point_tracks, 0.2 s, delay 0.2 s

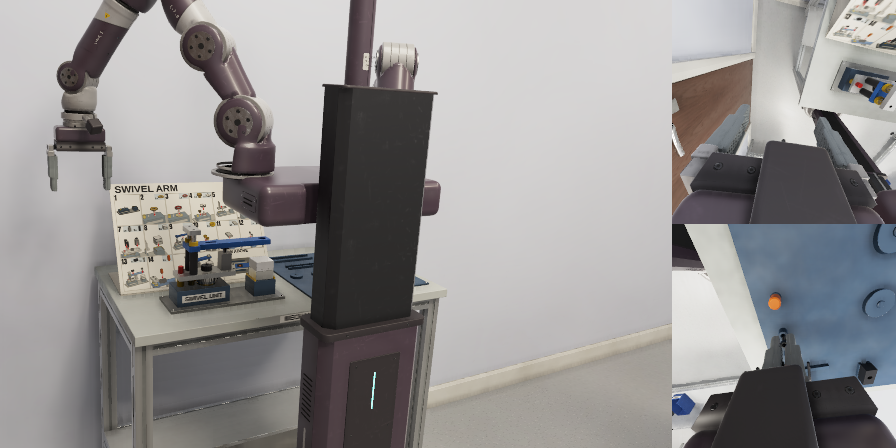R 108 134 1671, -7 97 23, -51 -23 83, 9. L -548 -85 1243, -7 97 22, 85 -5 52, 94. Base. Camera 551, 7 -97 -23
0: (376.0, 229.3, 1.643)
1: (375.3, 271.1, 1.659)
2: (369.7, 268.1, 1.683)
10: (78.5, 127.0, 1.216)
11: (108.0, 182.9, 1.273)
12: (50.5, 183.8, 1.214)
base: (0.000, 0.000, 0.000)

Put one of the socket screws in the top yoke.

0: (354.9, 212.7, 1.605)
1: (354.1, 255.2, 1.625)
2: (349.2, 253.3, 1.640)
10: (78.0, 127.1, 1.215)
11: (107.6, 183.0, 1.271)
12: (50.0, 184.1, 1.213)
